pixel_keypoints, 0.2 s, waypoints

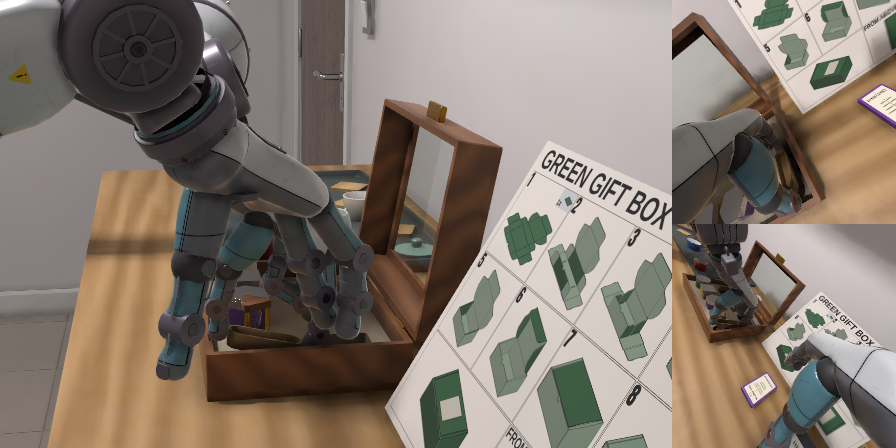R -56 78 715, -2 97 25, 74 -16 65, 119, tips 21 -14 152, 30 130 154, 6 130 155. L -70 109 1008, -23 95 22, -96 -18 -22, 50, tips 21 -10 153, 21 -105 155, 8 -56 78. Base. Camera 423, 1 -97 -26

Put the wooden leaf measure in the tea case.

Rt500500500i500500500m500500500 L457491500394648499467666501t500506500i500494500m500500502
